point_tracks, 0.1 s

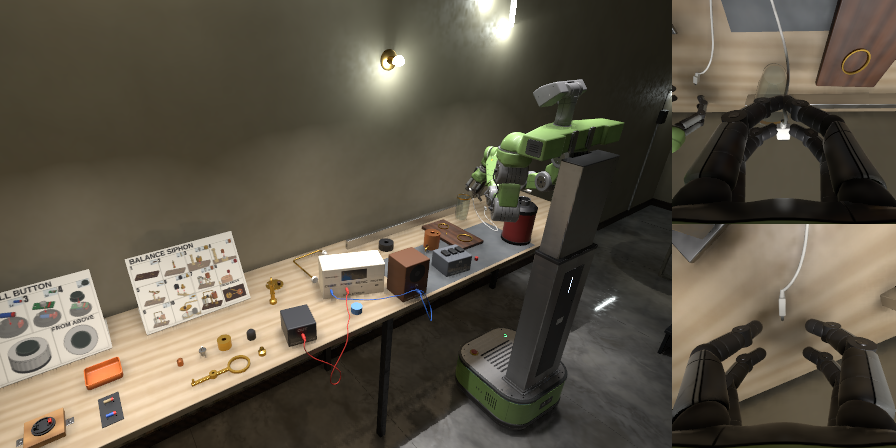R 923 -162 2548, 1 87 50, -100 2 -1, 46, tips 18 -31 146, 18 31 146, -18 31 147, -18 -30 147. L 756 -183 2281, -19 68 71, -86 23 -45, 0, tips 19 3 147, 18 -5 147, -18 -14 146, -18 13 146. Base. Camera 1085, -1 -89 -45
0: (487.4, 179.0, 2.489)
1: (489.4, 196.8, 2.549)
2: (478.8, 197.0, 2.548)
3: (0.018, -0.031, 0.146)
4: (0.018, 0.031, 0.146)
5: (-0.018, 0.031, 0.147)
6: (-0.018, -0.030, 0.147)
10: (480.8, 173.4, 2.197)
11: (470.1, 190.3, 2.277)
12: (472.7, 189.6, 2.286)
13: (0.019, 0.003, 0.147)
14: (0.018, -0.005, 0.147)
15: (-0.018, -0.014, 0.146)
16: (-0.018, 0.013, 0.146)
base: (0.000, 0.000, 0.000)

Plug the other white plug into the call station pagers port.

0: (487.5, 179.2, 2.489)
1: (489.4, 197.0, 2.549)
2: (478.8, 197.1, 2.548)
4: (0.018, 0.031, 0.147)
6: (-0.018, -0.031, 0.147)
10: (480.8, 173.3, 2.197)
11: (470.1, 190.3, 2.277)
12: (472.7, 189.6, 2.286)
13: (0.019, -0.021, 0.132)
14: (0.018, 0.029, 0.124)
15: (-0.018, 0.018, 0.128)
16: (-0.018, -0.019, 0.128)
